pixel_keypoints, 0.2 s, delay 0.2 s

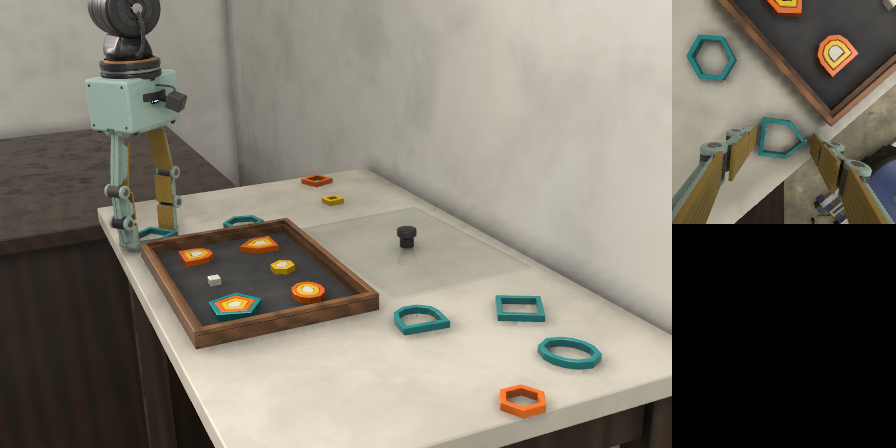R -299 1 1344, 3 94 33, -46 30 -83, 83. Camera 459, -3 -94 -33

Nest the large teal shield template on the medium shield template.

R305393501328491493297513508
